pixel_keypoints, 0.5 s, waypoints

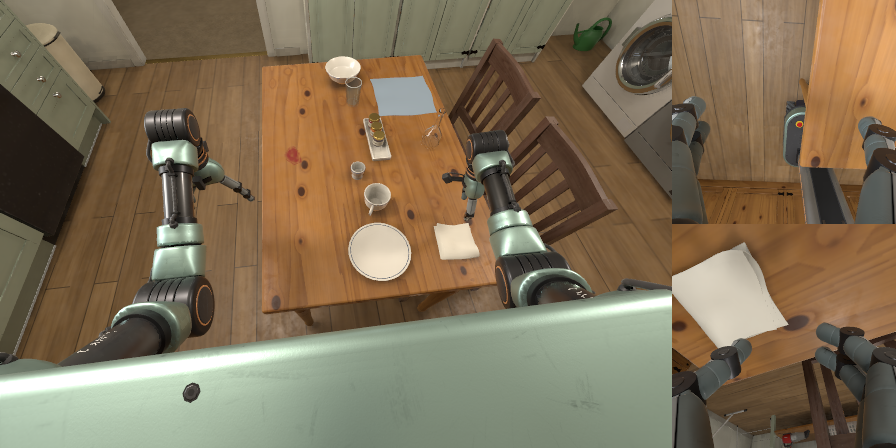R 390 -53 829, 22 51 83, 26 -85 45, 55, tips 0 -37 145, 12 35 147, -12 35 147. L -296 -62 719, 0 47 88, 99 -11 6, 126, tips 0 75 145, 12 -74 147, -12 -74 147. Camera 1555, 0 -47 -88

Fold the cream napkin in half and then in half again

R684459391669520406666465420t500483500i500517500m500517500 L365418500413458500355467500
